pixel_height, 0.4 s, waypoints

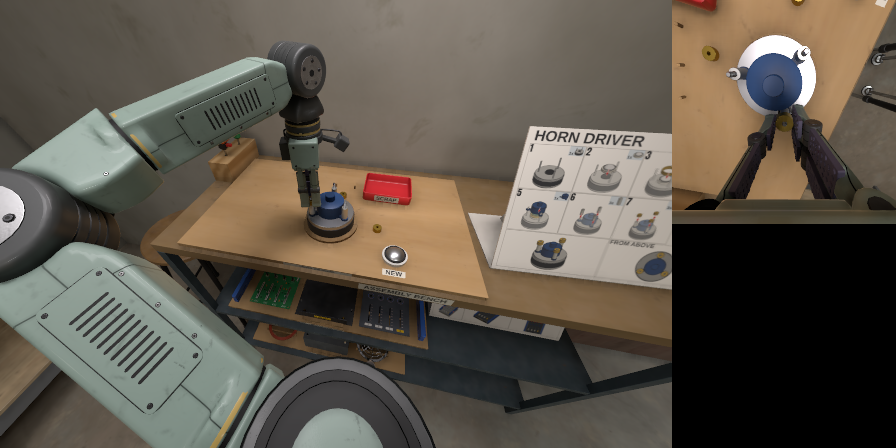R -59 321 416, 1 100 0, 5 0 -100, 20. Base. Camera 436, 0 70 71, 100 0 0

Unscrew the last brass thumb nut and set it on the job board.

R310194117500398500491 B500500500
